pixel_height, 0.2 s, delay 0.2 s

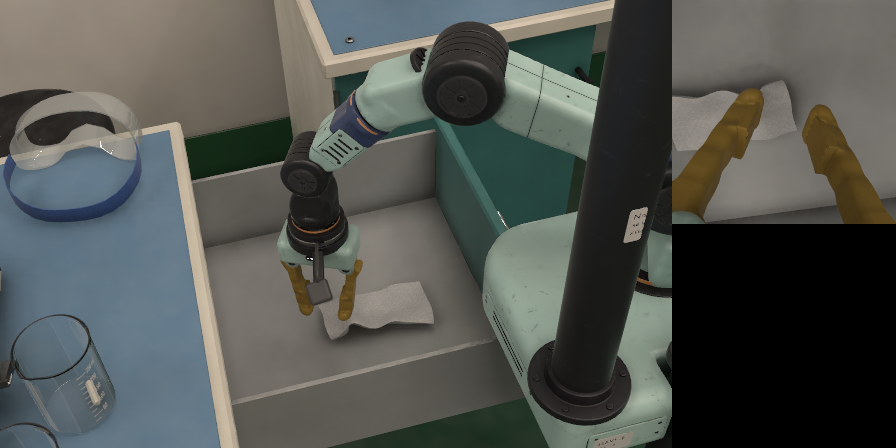R -72 809 671, -1 100 0, -97 0 23, 31. Camera 889, -5 71 70, 100 7 0

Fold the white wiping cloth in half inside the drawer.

R336294087501529501505
